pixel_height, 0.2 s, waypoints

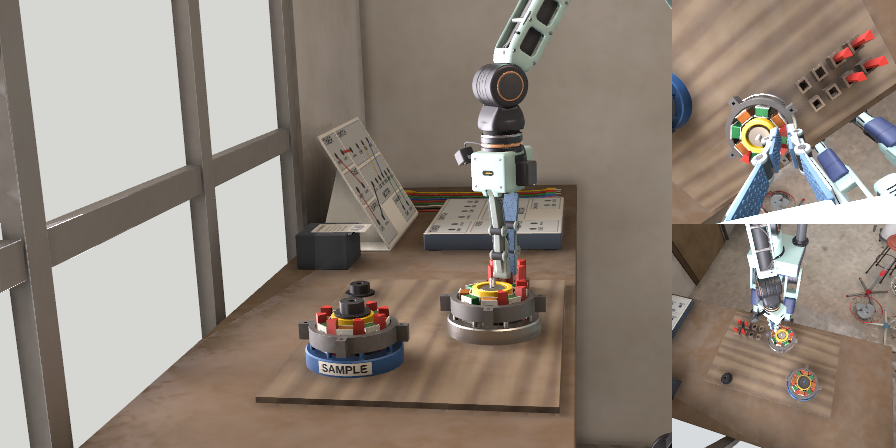R 245 389 1501, 0 100 0, 60 0 80, 13. Base. Camera 495, -1 20 98, 100 6 0

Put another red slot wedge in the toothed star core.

R504266101500500500487 B500500500
